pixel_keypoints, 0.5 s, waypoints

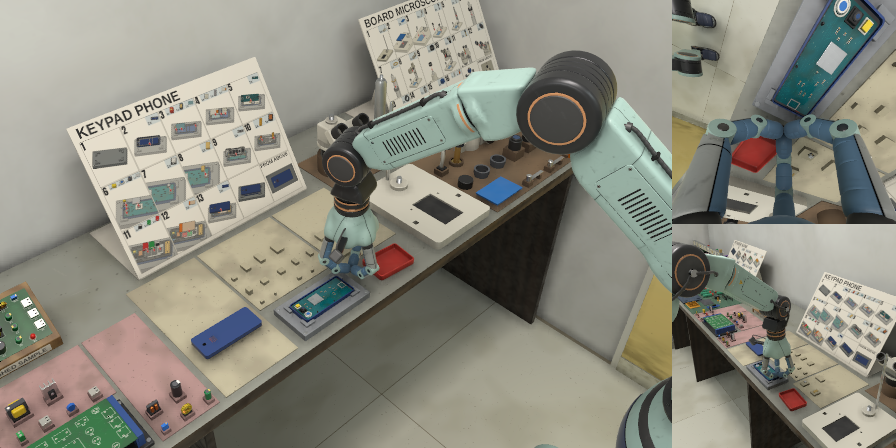R 28 84 1219, 1 76 66, -69 -47 55, 3, tips 0 -10 133, 8 4 133, -8 5 133. Camera 866, 0 -78 -63

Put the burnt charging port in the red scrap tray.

R533476525536554525529547522t500504497i494496495m506496495
